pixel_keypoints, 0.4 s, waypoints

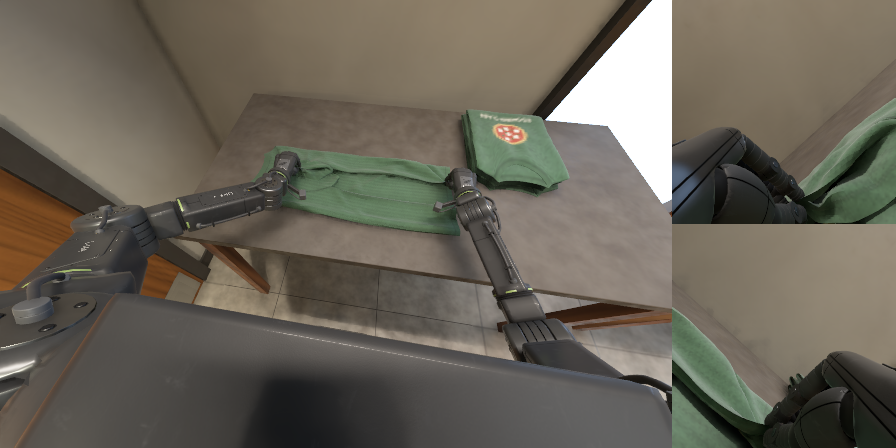R 361 -138 717, 10 -10 99, 13 -99 -11, 0, tips 12 33 106, 18 43 106, 3 42 106, -10 38 102, -24 40 92. L -128 -189 736, 10 -10 99, -13 98 11, 0, tips 14 -31 105, 19 -44 106, 4 -44 106, -10 -38 103, -23 -40 92. Base. Camera 586, 0 -50 -86

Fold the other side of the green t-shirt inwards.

R629425498610443500612423498t500484499i501519500m500521500r498527502l498523501 L448401499460422501462401498t499515500i498480501m500482500r498476501l498475501 B500500500
